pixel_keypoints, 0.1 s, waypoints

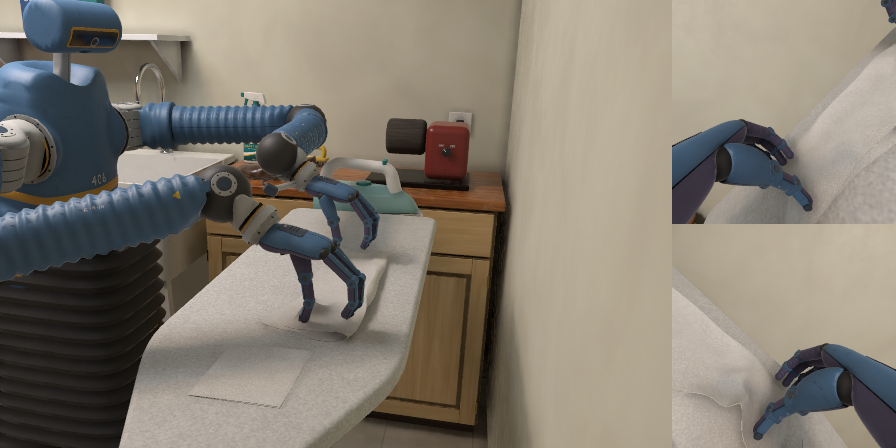R -16 131 913, 27 94 21, 93 -19 -30, 60, tips 15 3 144, 23 79 142, 6 79 142, -11 79 138. L 26 43 1214, 26 94 21, -93 19 30, 50, tips 15 -8 144, 23 -74 142, 6 -74 142, -11 -74 137. Camera 1294, 2 -96 -29

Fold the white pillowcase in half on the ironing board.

R461516502460632501505621502t501500499m500499499r500500501 L497446505498534504527525506t500500500i500500500r500501500
